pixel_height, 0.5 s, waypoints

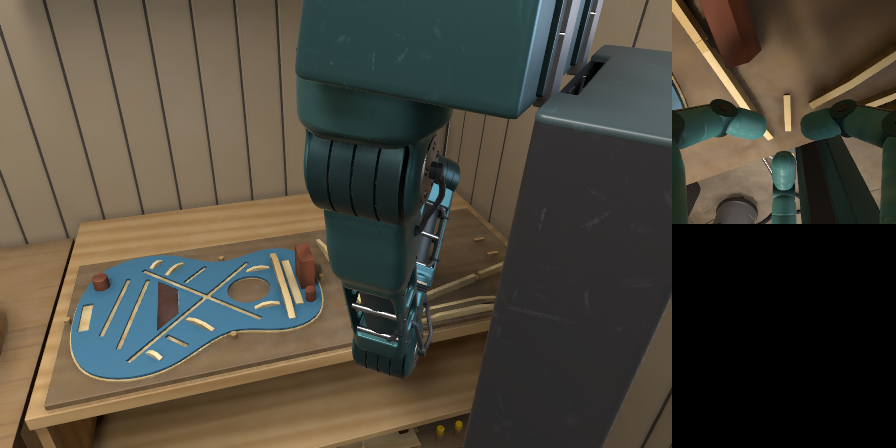R 99 564 767, 1 100 8, 80 5 -60, 29, tips 0 -23 136, 19 11 136, -20 11 136. Base. Camera 665, 0 52 85, 100 0 0

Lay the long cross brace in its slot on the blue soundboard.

R456271062490546503499t500500500i499500500m500500500 B500500500
